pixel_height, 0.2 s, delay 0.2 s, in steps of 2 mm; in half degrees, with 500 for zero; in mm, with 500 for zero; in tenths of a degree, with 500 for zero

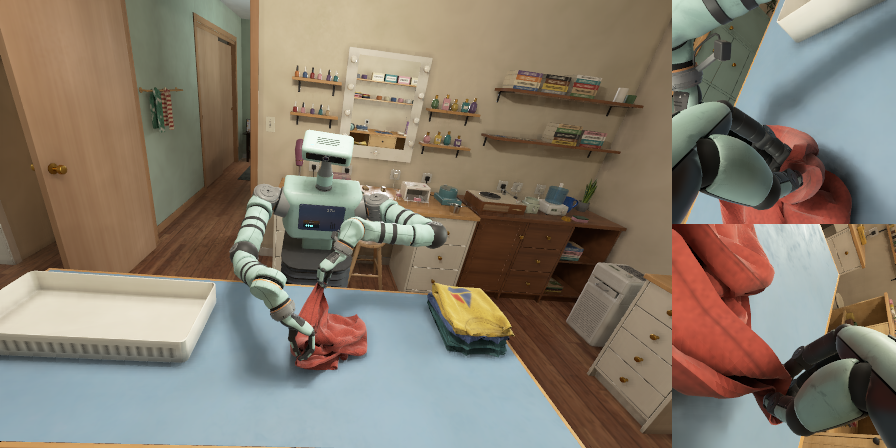R -24 633 573, -3 95 -31, 100 0 -8, 0, tips 14 39 101, 18 49 104, 3 46 103. L 29 583 824, -2 100 -2, 66 3 75, 0, tips 12 -39 102, 17 -48 105, 4 -45 104. Base. Camera 1514, 5 41 91, 99 -11 0

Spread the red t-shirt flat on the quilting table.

R298353442500500500500t501512494i499489496m500497498 L324282466t503487494i500513494m500503498 B500500500
